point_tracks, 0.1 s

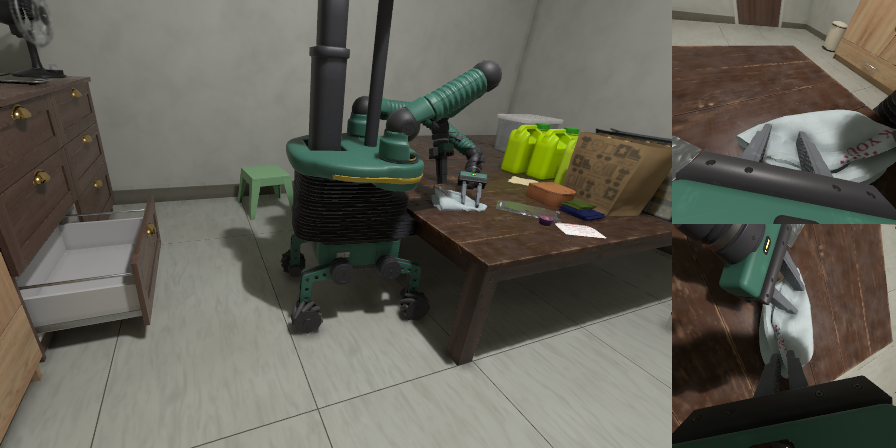R 440 -179 1415, 6 100 6, 29 4 -96, 13. L 553 -86 1405, -25 86 -44, -96 -17 21, 44. Base. Camera 952, 7 -90 -42
0: (440.0, 150.6, 1.407)
1: (438.8, 180.1, 1.431)
2: (443.5, 179.5, 1.399)
10: (471.2, 178.8, 1.458)
11: (461.1, 201.0, 1.412)
12: (477.3, 203.4, 1.398)
base: (0.000, 0.000, 0.000)

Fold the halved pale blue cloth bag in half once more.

0: (445.3, 144.9, 1.363)
1: (441.9, 174.9, 1.399)
2: (444.7, 175.3, 1.380)
10: (471.1, 179.4, 1.459)
11: (460.9, 201.7, 1.414)
12: (477.0, 204.2, 1.400)
